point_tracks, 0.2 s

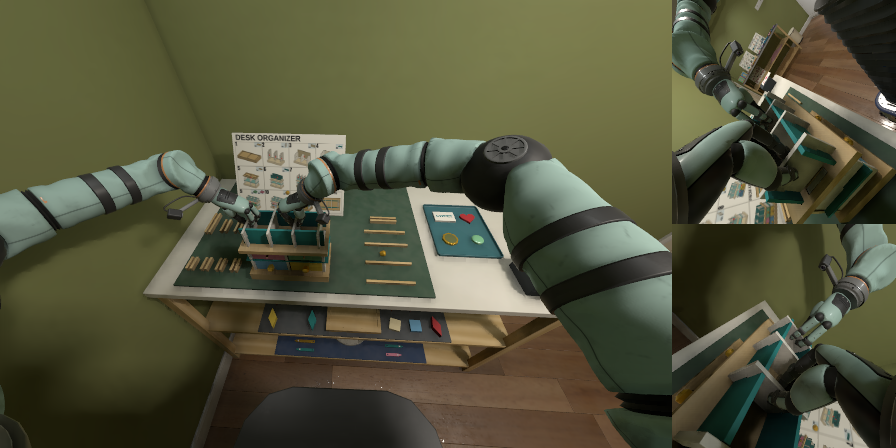R -110 -2 602, 1 57 82, -99 -11 9, 1, tips 13 31 105, 18 44 106, 4 46 105. L -236 -3 605, 6 56 83, -100 -1 8, 1, tips 11 -33 104, 18 -46 105, 3 -47 105. Base. Camera 1437, 0 -69 -72
0: (285.2, 191.8, 0.503)
1: (297.9, 222.7, 0.601)
2: (290.2, 221.8, 0.603)
3: (0.013, 0.031, 0.105)
4: (0.018, 0.044, 0.106)
5: (0.004, 0.046, 0.105)
10: (227.1, 192.2, 0.506)
11: (243.8, 221.9, 0.606)
12: (251.3, 222.0, 0.604)
13: (0.011, -0.033, 0.104)
14: (0.018, -0.046, 0.105)
15: (0.003, -0.047, 0.105)
base: (0.000, 0.000, 0.000)

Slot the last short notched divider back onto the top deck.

0: (285.3, 192.3, 0.504)
1: (297.7, 223.0, 0.602)
2: (290.4, 222.2, 0.604)
3: (0.013, 0.033, 0.104)
4: (0.018, 0.043, 0.106)
10: (227.2, 192.3, 0.506)
11: (244.1, 222.0, 0.607)
12: (251.2, 222.0, 0.605)
13: (0.011, -0.034, 0.104)
14: (0.019, -0.045, 0.105)
15: (0.003, -0.047, 0.104)
